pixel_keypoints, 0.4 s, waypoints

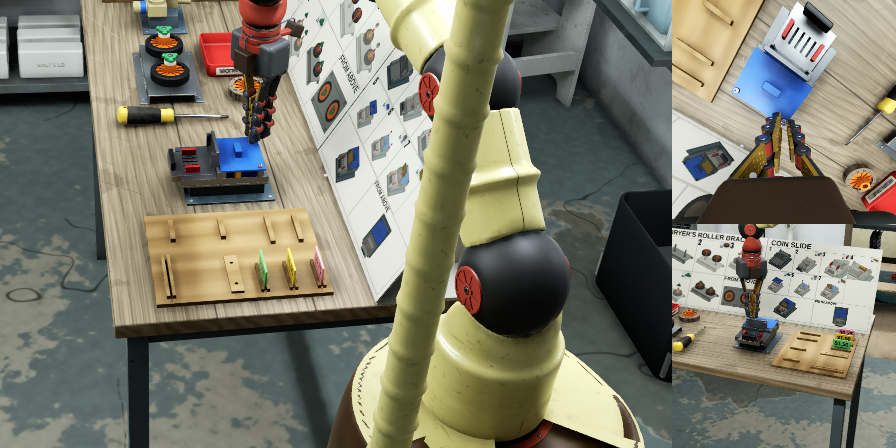R -139 -166 1933, -9 80 60, -76 -44 47, 8. Base. Camera 1113, 10 -80 -60

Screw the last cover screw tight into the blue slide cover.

R424264499423360499416351500
